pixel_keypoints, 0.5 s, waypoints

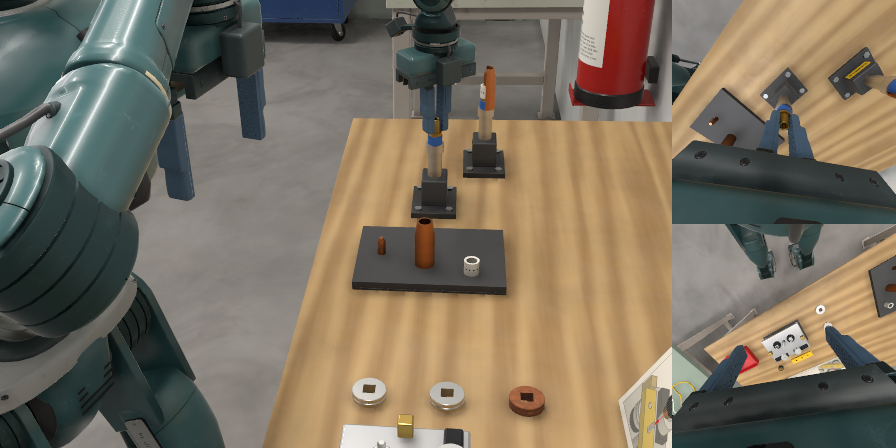R -100 -61 746, 4 86 51, 41 -48 77, 110. L 152 -154 1333, 5 86 51, 90 -26 36, 14. Base. Camera 695, -4 -86 -51

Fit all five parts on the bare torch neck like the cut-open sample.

R366187500 L598236500607350492588347508
